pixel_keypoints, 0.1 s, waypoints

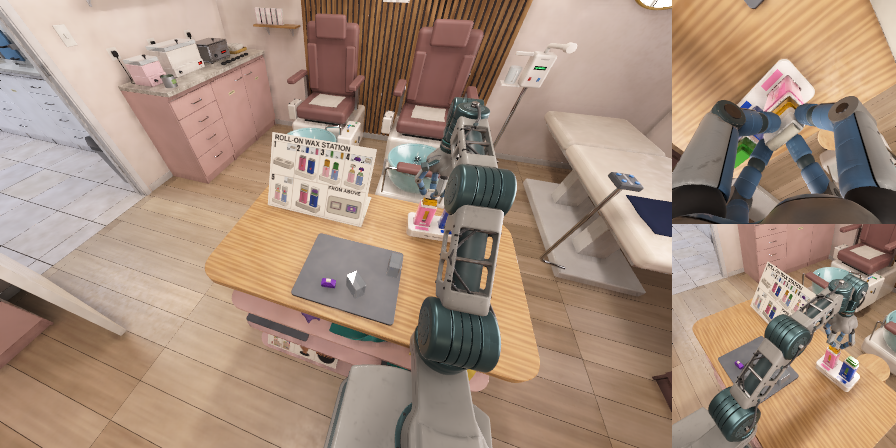R 331 -110 798, 0 68 74, 19 -72 66, 16, tips 0 -18 154, 29 0 158, 0 17 154, -29 0 158. Base. Camera 1565, 0 -67 -74

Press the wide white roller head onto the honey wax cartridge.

R608405502596454508595448496t500505497i471500485m500489495r529500485 B501500500
